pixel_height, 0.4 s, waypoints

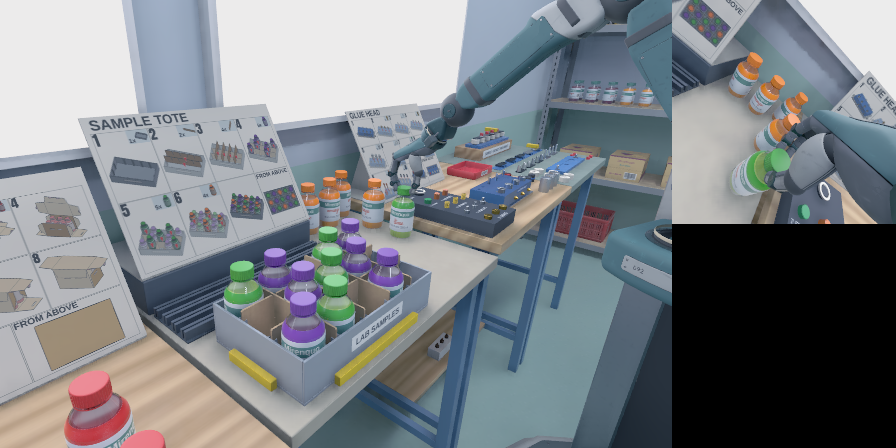R 186 308 1031, 0 100 0, -71 0 71, 32, tips 15 23 124, 21 70 125, 4 69 125. Base. Camera 412, 1 37 93, 100 -3 0

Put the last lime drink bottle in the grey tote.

R404187105500500500482t502521494i499487496m500493497 B500500500
